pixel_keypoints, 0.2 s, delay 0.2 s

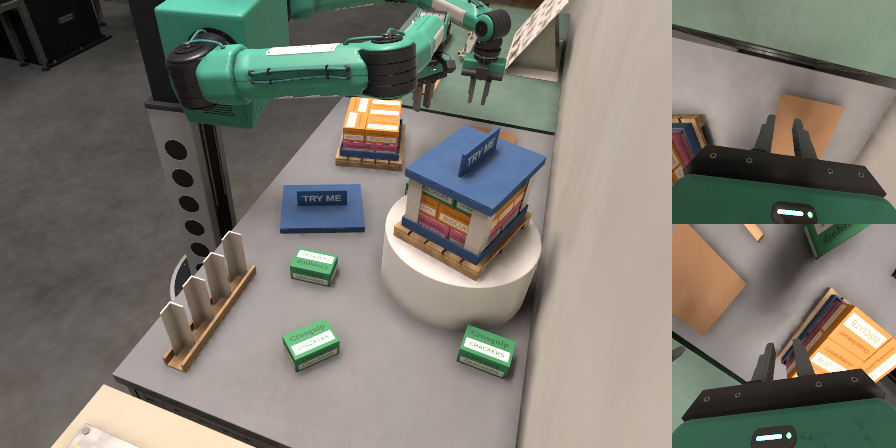R 231 -321 1335, -1 75 66, -82 37 -44, 26. L 405 -359 1426, -1 75 66, 94 23 -25, 26. Base. Camera 778, 0 -75 -66

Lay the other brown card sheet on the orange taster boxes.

R626294496626356490610356504 L664275525664335523648331523 B500500500
